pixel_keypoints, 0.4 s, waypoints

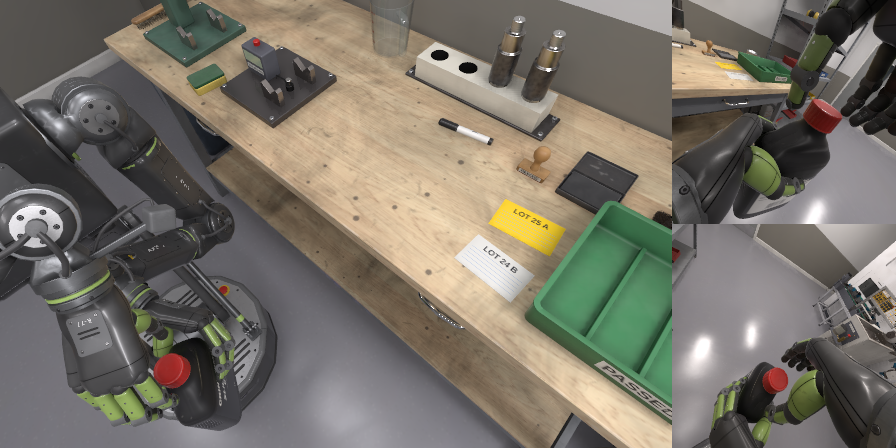R -215 176 466, 8 52 85, 32 79 -52, 70, tips 15 4 124, 21 89 125, 4 89 126, -13 89 122, -27 92 108. L -199 231 561, 35 94 -5, -94 34 -7, 51, tips 18 -7 125, 21 -73 126, 3 -72 125, -12 -72 121, -28 -70 110. Camera 834, -9 -53 -85

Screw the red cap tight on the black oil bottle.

R185669348269653391274777375t499500500i500500500m500501500r500500500l499500500 L347604497358728498393704499t500464494i500519495m501510496r501503500l501502500
